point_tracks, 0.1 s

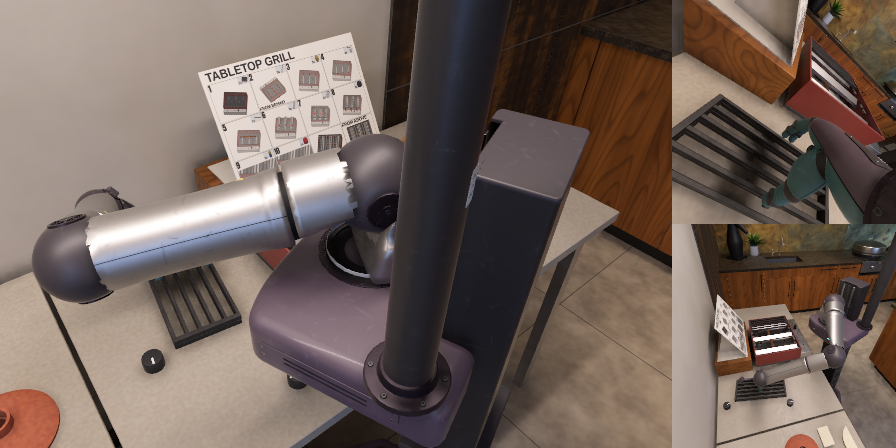R -325 90 1100, 1 77 64, 87 -32 37, 88, tips 15 -5 125, 23 98 125, 6 98 125, -10 41 66, -22 39 60. Base. Camera 833, 1 -77 -64
0: (169.5, 222.2, 1.023)
1: (156.4, 274.8, 1.080)
2: (206.1, 256.8, 1.120)
3: (0.015, -0.005, 0.125)
4: (0.023, 0.098, 0.125)
5: (0.006, 0.098, 0.125)
6: (-0.010, 0.041, 0.066)
7: (-0.022, 0.039, 0.060)
base: (0.000, 0.000, 0.000)

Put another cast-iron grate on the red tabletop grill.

0: (169.5, 224.7, 1.026)
1: (156.2, 277.0, 1.082)
2: (205.9, 259.0, 1.123)
5: (0.007, 0.098, 0.125)
